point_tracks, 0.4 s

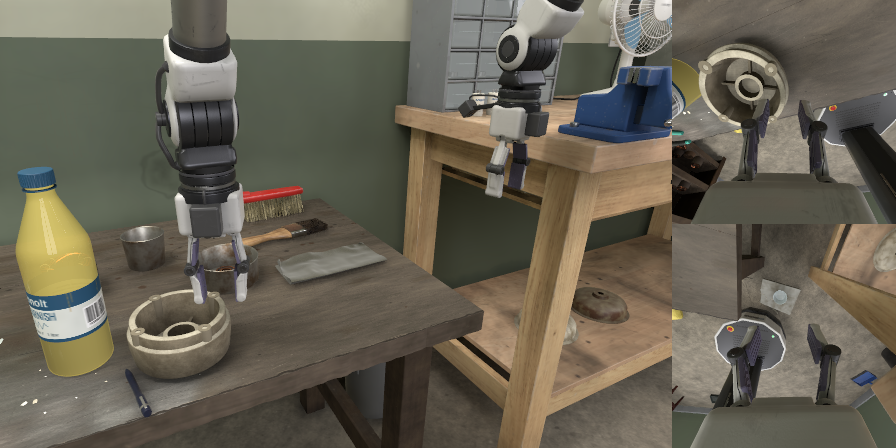R 291 -66 767, 0 93 37, 75 -24 62, 60. L -149 83 576, 0 93 37, 99 -4 10, 38. Camera 386, 0 -93 -37
0: (515.3, 113.0, 0.722)
1: (492.1, 189.0, 0.742)
2: (516.3, 180.1, 0.792)
10: (209.6, 199.0, 0.531)
11: (242.4, 286.2, 0.579)
12: (196.4, 288.7, 0.573)

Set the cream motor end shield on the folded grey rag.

0: (514.9, 113.2, 0.723)
1: (491.8, 189.1, 0.742)
2: (516.1, 180.2, 0.792)
10: (212.0, 231.6, 0.547)
11: (243.8, 313.9, 0.595)
12: (199.0, 316.6, 0.589)
